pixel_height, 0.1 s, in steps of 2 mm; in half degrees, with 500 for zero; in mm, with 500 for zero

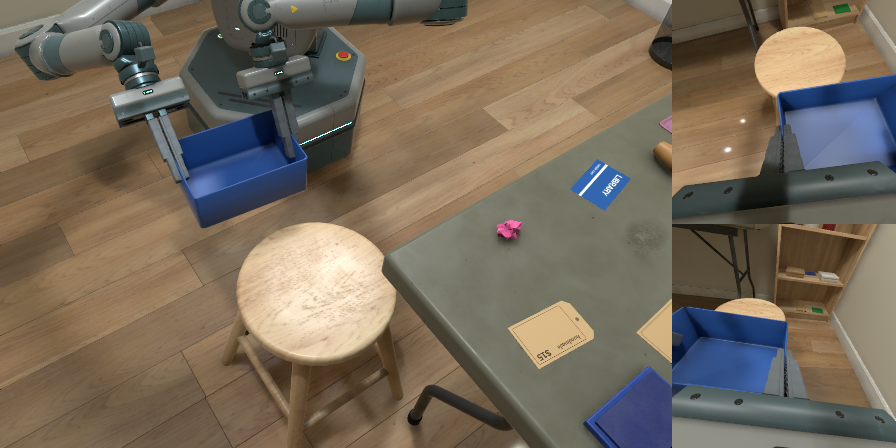R -236 732 658, 41 54 -73, -87 0 -49, 3. L -38 748 750, 25 87 -43, -87 0 -49, 3. Camera 1295, 5 79 61, 100 -6 0

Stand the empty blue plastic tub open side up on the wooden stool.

R192181291498515499497 L313164283499515501497
